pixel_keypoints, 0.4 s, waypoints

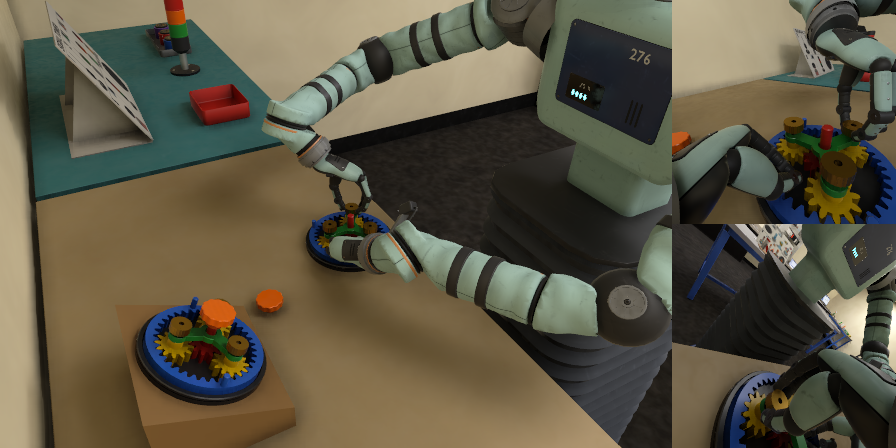R 30 -35 997, 13 83 54, 94 7 -33, 22, tips 13 21 105, 18 55 106, 3 55 106. L 23 51 949, 8 18 98, 99 9 -10, 0, tips 17 -35 103, 15 -41 103, 5 -37 57. Base. Camera 620, 0 -80 -60

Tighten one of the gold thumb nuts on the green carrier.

R506388496509471495519472503t500513496i500489496m501495498 L507533508518548506507547506t496501500i499496502m500500499 B500500500
